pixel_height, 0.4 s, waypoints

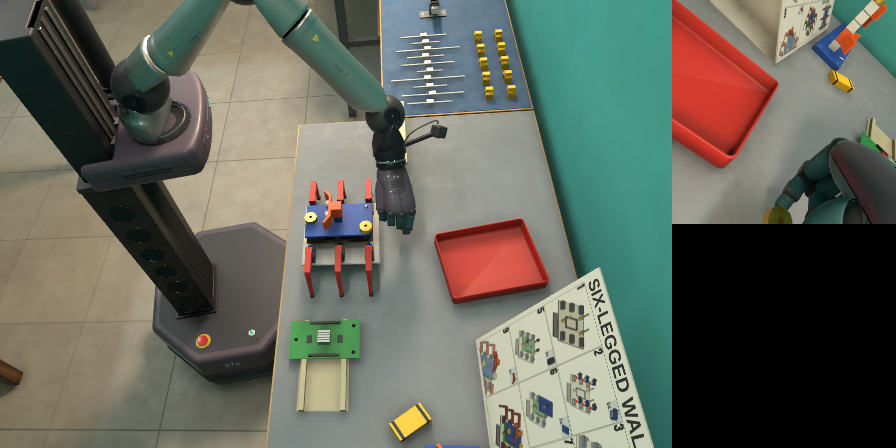R 36 927 648, -1 100 0, 11 0 -99, 9, tips 15 30 124, 15 64 125, 7 45 63, -10 42 56, -22 42 51. Base. Camera 972, -9 81 58, 99 12 0

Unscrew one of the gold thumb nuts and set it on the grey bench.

R405230014500500499491t501509498i501491497m500500500r500500500l500500500 B500500500
